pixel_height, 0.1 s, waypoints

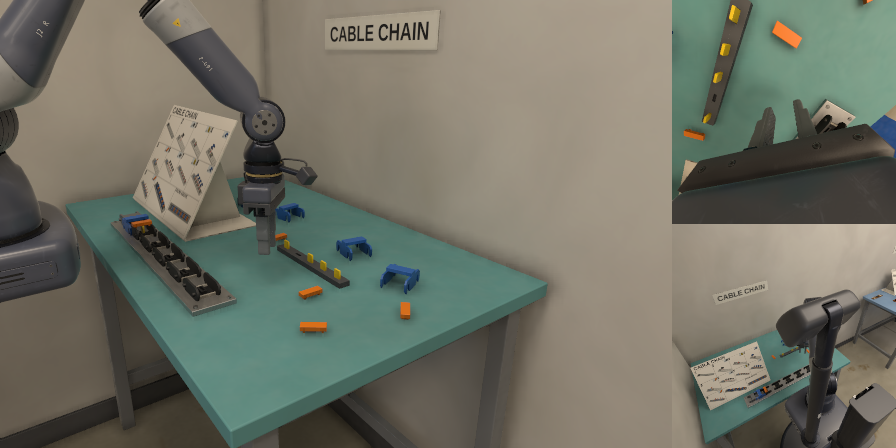R -123 330 825, 0 100 0, -13 0 -99, 29. Base. Camera 414, 0 33 94, 100 -1 0

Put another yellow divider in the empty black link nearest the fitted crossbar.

R283240084500474500500 B500500500
